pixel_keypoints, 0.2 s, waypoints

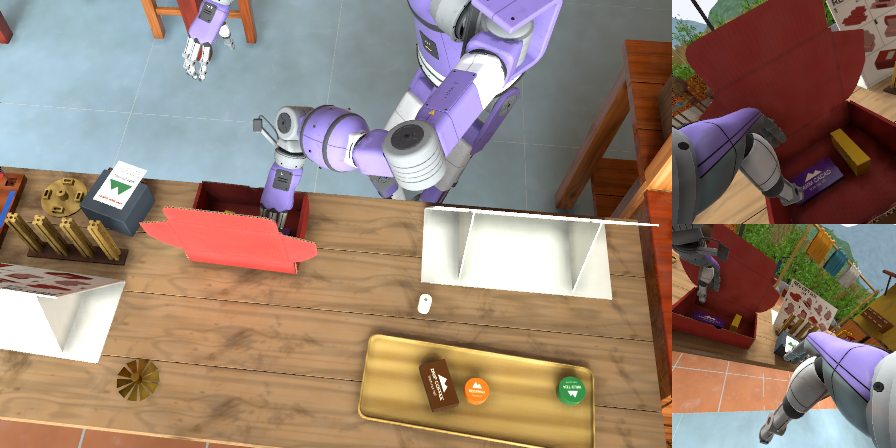R -276 -374 1509, -4 55 83, -54 69 -48, 96, tips 15 -12 123, 21 104 125, 4 106 125, -12 106 121. L -141 -23 1427, -15 48 86, 21 -84 50, 72, tips 15 -3 125, 21 -90 126, 4 -90 125, -12 -90 122. Base. Camera 2142, -2 -48 -88

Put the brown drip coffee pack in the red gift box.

R373192500395234500363278500t500500500i500502500m500500500r500500500 L454436474466449477448506481t500500500i500499500m500500500r500500500 B500500500
